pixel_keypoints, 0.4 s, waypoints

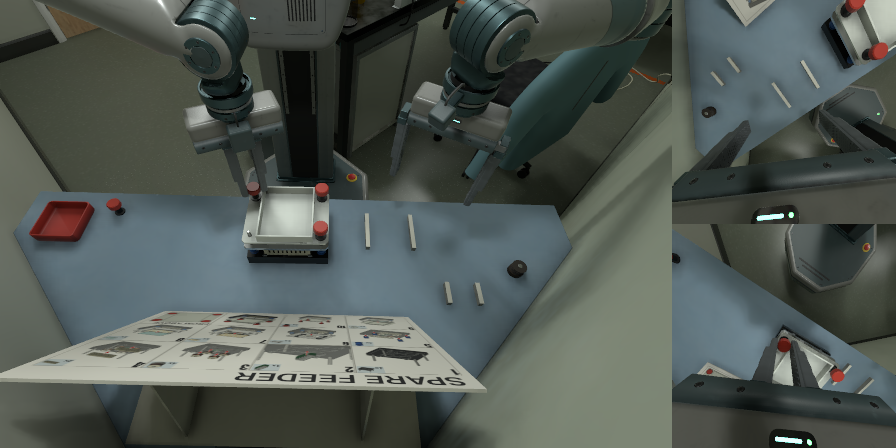R -149 -69 604, -2 56 83, 92 -31 23, 23. L 170 -75 599, -3 56 83, -88 -41 25, 128. Base. Camera 578, 2 -56 -83

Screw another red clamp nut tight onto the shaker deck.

R401363501412436515420444488 L615355500 B500500500
